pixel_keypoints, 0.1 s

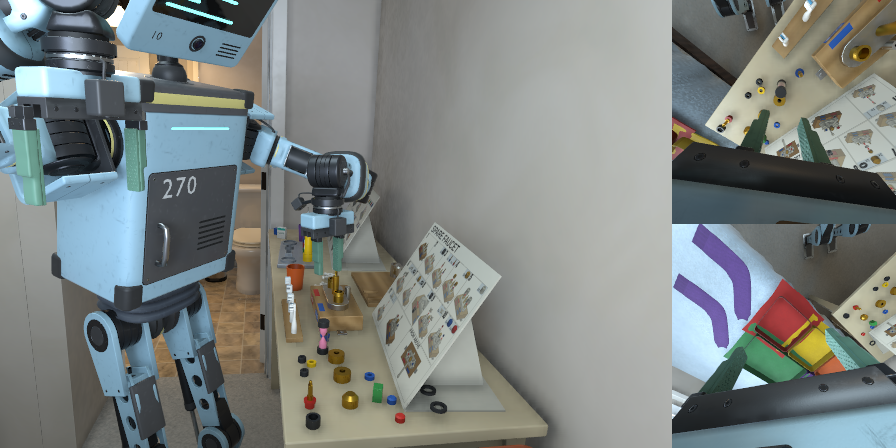R -272 -42 515, -4 97 22, 45 -18 87, 110. L -17 94 1012, 0 98 17, 78 -11 62, 41. Base. Camera 1317, 4 -97 -22

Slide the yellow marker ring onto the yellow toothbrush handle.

R246273499195453499303433500 L483501456494581457470588460 B500500500
